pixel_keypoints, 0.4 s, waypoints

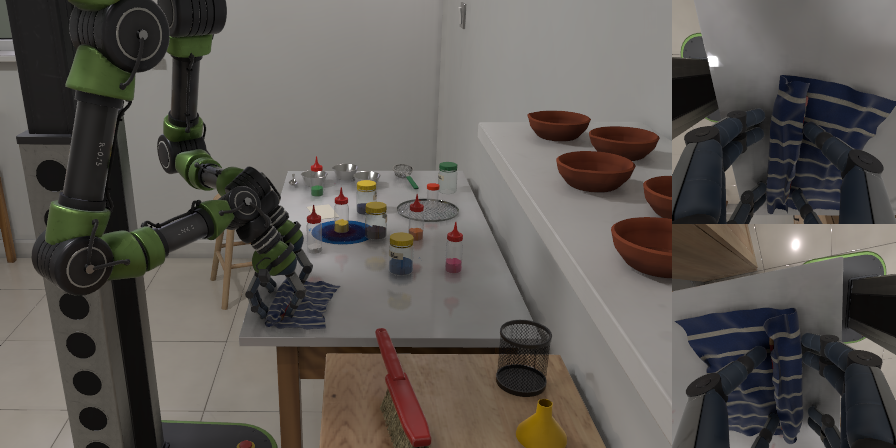R -124 179 1468, 1 93 37, -99 -3 10, 38, tips 0 -28 145, 12 27 146, -12 27 146. L -115 135 1575, 1 93 37, 99 3 -11, 42, tips 0 30 145, 12 -29 147, -12 -29 146. Base. Camera 728, -1 -93 -37

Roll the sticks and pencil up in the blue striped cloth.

R438548500453627500428625500t500501500i500498500m500498500 L446515500460589500436588500t500497500i500502500m500501500 B500500500
